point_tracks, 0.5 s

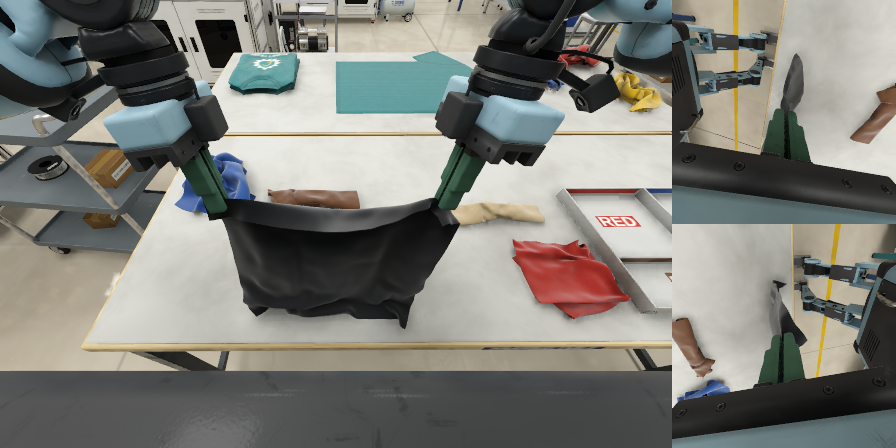R 138 -33 322, -14 76 64, 17 65 -74, 3. L -148 -30 326, 14 75 64, 1 -65 76, 3. Base. Head 0 52. Camera 1360, 0 -62 -79
0: (500.1, 90.9, 0.246)
1: (442.6, 191.0, 0.331)
2: (451.5, 201.6, 0.314)
10: (161.0, 96.2, 0.249)
11: (219.1, 193.7, 0.334)
12: (212.5, 204.4, 0.317)
base: (0.000, 0.000, 0.000)
head: (0.000, 0.908)

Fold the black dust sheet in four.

0: (461.9, 104.5, 0.316)
1: (420.3, 177.9, 0.411)
2: (426.5, 188.3, 0.394)
10: (199.5, 109.4, 0.319)
11: (241.5, 181.0, 0.415)
12: (237.4, 191.5, 0.397)
head: (-0.001, 0.907)
